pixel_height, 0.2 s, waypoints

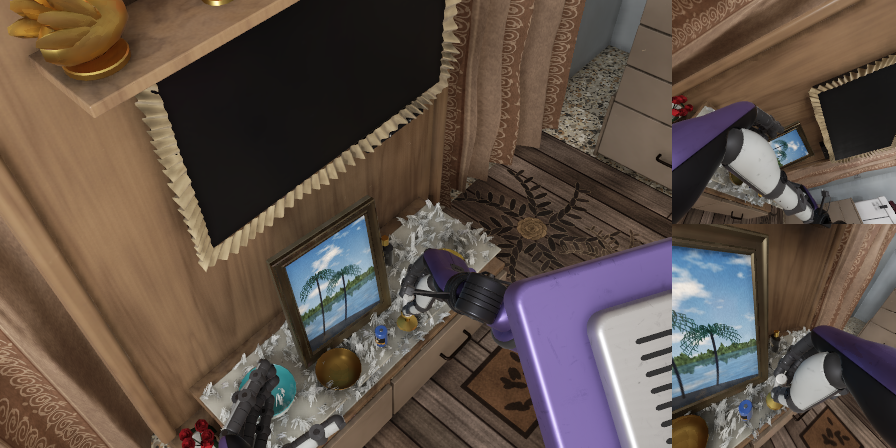R 92 1366 902, -42 91 7, 16 0 99, 19, tips 27 59 218, 41 104 220, 11 104 219, -17 71 106, -37 71 96. L -153 1140 545, 64 -17 75, 72 -21 -67, 168, tips 26 19 216, 37 -182 218, 7 -183 219, -22 -184 213, -49 -181 180. Camera 1494, -5 76 65, 100 7 0

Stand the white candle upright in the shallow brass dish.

R406292170500499499485t501511497i500495498m500494498r500501495l500501496 L295396354500500500500t500500500i500500500m500500500r500500500
